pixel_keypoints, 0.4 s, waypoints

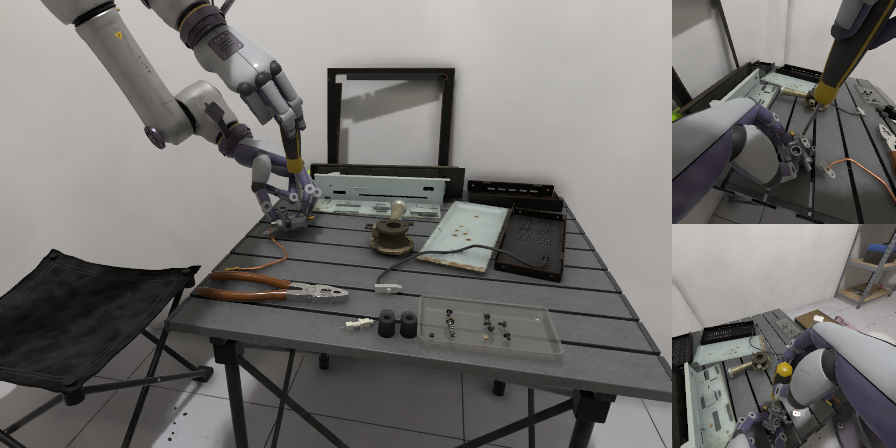R -67 -148 660, 43 65 63, 51 41 -76, 18, tips 13 33 136, 24 68 138, 5 68 137, -11 28 71. L -80 -16 769, 19 95 -23, -95 13 -28, 31, tips 17 -29 136, 24 -73 137, 5 -79 137, -11 -28 70. Camera 320, -1 -91 -40

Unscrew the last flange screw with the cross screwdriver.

R407231498449339490456344507t504526491i499488496m500486493r500500500 L440392500441491503461488497t496478493i501505498m499518493r500500500
